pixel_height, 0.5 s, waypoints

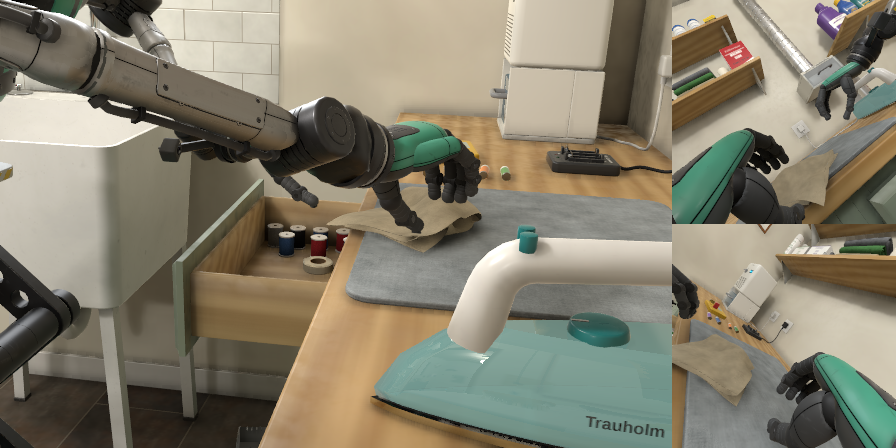R 102 216 743, 39 82 43, 55 -58 60, 31, tips 15 24 124, 21 69 125, 4 70 125, -13 71 121, -28 72 109. L -8 247 952, 70 59 -39, -52 81 29, 52, tips 15 -13 124, 21 -80 125, 4 -80 125, -12 -81 122, -27 -83 109. Camera 471, 1 31 95, 100 -3 0

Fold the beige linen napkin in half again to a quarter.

R426205255500500500501t500500500i500500500m500499500r500500500l500500500 L330214180487516479501t500500500i500500500m500501500r500500500
